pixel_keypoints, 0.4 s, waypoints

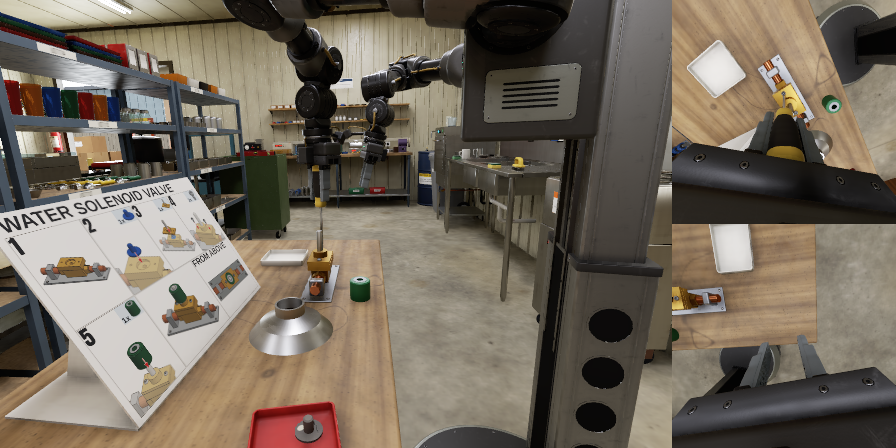R 86 -124 1085, -21 95 21, -6 -23 97, 38. L -39 -67 839, 3 98 22, 64 15 -75, 29. Camera 336, -3 -97 -23

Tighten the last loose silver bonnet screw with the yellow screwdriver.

R536380500 L480379500487456522479456477
